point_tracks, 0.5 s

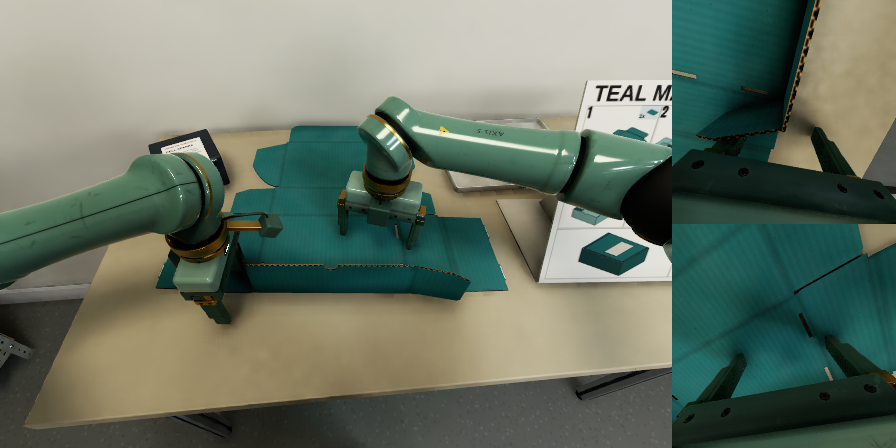R 73 19 557, 0 64 77, 96 20 -17, 110. L -165 102 479, 0 65 76, 0 76 -65, 80. Base. Head 0 50. Camera 453, 0 -64 -77
0: (383.7, 184.4, 0.465)
1: (340.7, 226.2, 0.568)
2: (412.0, 241.2, 0.546)
10: (203.4, 241.9, 0.388)
11: (220.4, 319.8, 0.447)
12: (235.2, 261.6, 0.511)
base: (0.000, 0.000, 0.000)
head: (0.001, 0.873)

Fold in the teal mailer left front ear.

0: (383.4, 189.3, 0.473)
1: (341.0, 229.7, 0.576)
2: (411.4, 244.6, 0.554)
10: (241.4, 234.1, 0.397)
11: (253.1, 311.4, 0.456)
12: (263.6, 255.1, 0.521)
